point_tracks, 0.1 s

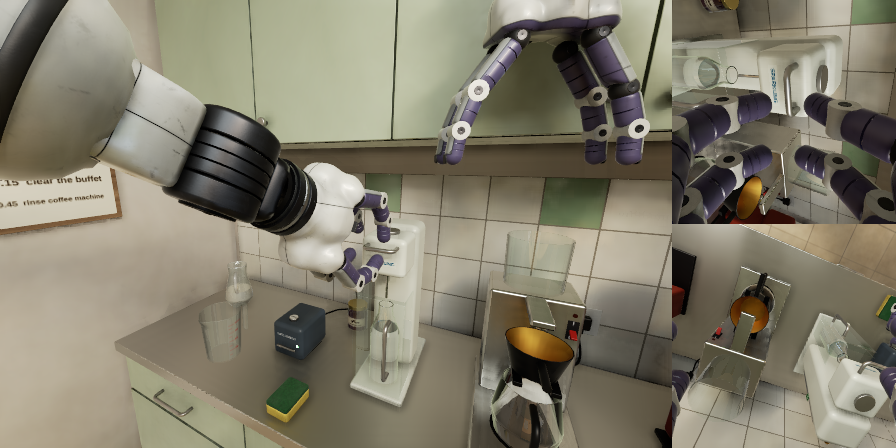R 291 -112 435, 0 98 22, -99 -2 11, 202, tips 29 -117 235, 29 116 235, -29 116 235, -29 -116 235. L 56 39 550, 47 27 84, 29 -95 15, 30, tips 29 31 233, 29 -24 233, -29 -24 233, -29 24 233. Camera 594, 0 -98 -22
0: (538.8, 62.7, 0.409)
1: (606.3, 149.1, 0.423)
2: (450.9, 149.6, 0.447)
3: (0.029, -0.117, 0.235)
4: (0.029, 0.116, 0.235)
5: (-0.029, 0.116, 0.235)
6: (-0.029, -0.116, 0.235)
10: (334.4, 227.2, 0.449)
11: (367.5, 231.2, 0.553)
12: (360.5, 255.9, 0.546)
13: (0.029, 0.031, 0.233)
14: (0.029, -0.024, 0.233)
15: (-0.029, -0.024, 0.233)
16: (-0.029, 0.024, 0.233)

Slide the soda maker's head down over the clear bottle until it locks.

0: (538.9, 62.9, 0.409)
1: (606.3, 149.3, 0.424)
2: (451.0, 149.7, 0.447)
10: (341.2, 233.9, 0.461)
11: (368.9, 239.3, 0.566)
12: (366.5, 250.4, 0.563)
13: (0.029, 0.018, 0.229)
14: (0.029, -0.008, 0.227)
15: (-0.029, -0.008, 0.227)
16: (-0.029, 0.008, 0.227)
